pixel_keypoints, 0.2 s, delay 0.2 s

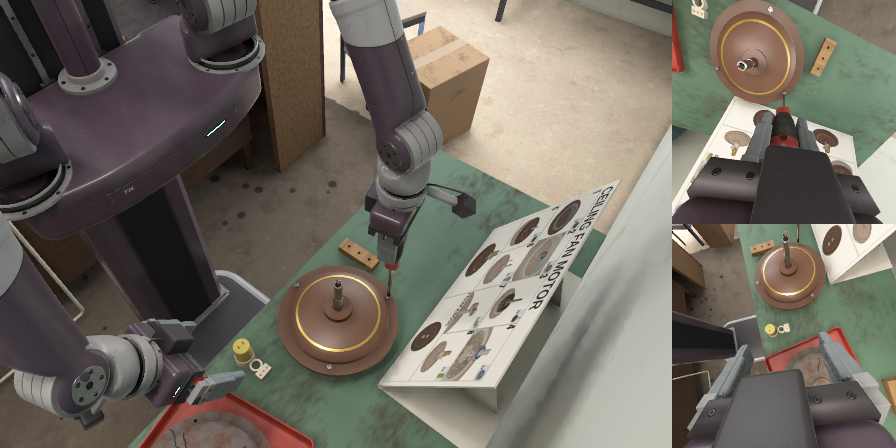R -173 178 691, 39 15 91, 73 54 -41, 94. L 88 34 799, 0 60 80, 47 -71 53, 33. Base. Camera 865, 0 -60 -80

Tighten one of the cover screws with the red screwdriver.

R308708500 L564450485559509485551542489 B500500500
